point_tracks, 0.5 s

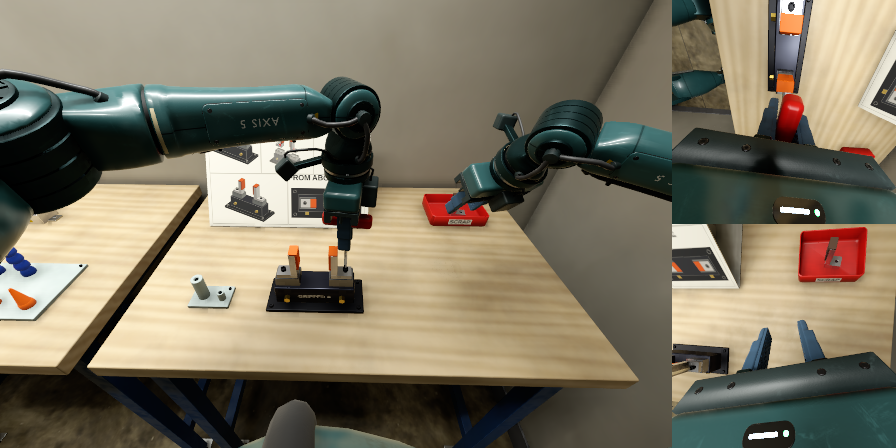R 241 -36 519, -13 33 93, 97 -13 18, 38. L 16 24 460, 0 78 63, 17 -62 77, 17. Base. Head -8 39. Camera 469, 0 -78 -63
0: (507.6, 172.1, 0.406)
1: (448.4, 206.1, 0.513)
2: (475.6, 202.4, 0.524)
10: (345.8, 173.3, 0.385)
11: (345.9, 230.0, 0.474)
12: (342.8, 244.6, 0.446)
base: (0.000, 0.000, 0.000)
head: (-0.132, 0.681)

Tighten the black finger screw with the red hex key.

0: (507.7, 172.2, 0.406)
1: (448.5, 206.1, 0.513)
2: (475.6, 202.4, 0.524)
10: (346.2, 177.4, 0.391)
11: (349.1, 237.5, 0.470)
12: (339.9, 242.2, 0.461)
head: (-0.134, 0.679)
